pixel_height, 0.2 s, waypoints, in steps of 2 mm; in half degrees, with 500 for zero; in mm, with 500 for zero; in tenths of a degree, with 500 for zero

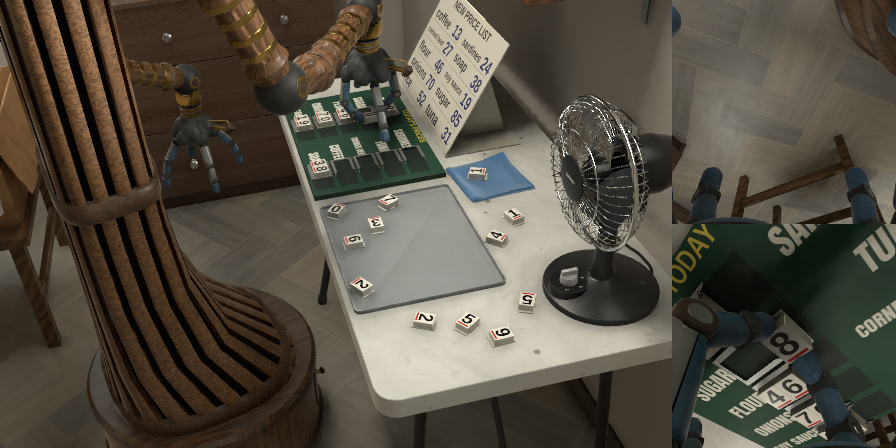R 9 986 1830, -1 100 4, -98 0 -21, 29, tips 0 -24 176, 140 0 161, 0 25 176, -140 0 161. L -477 1207 1982, 0 100 0, 44 0 -90, 195, tips 0 110 179, 110 0 179, 0 -110 179, -110 0 179. Base. Camera 1774, -5 58 81, 100 8 0

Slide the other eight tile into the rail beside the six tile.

R370115390500497500485t500523486i500500500m499460470r500500500 L202168284500500500500 B500500500
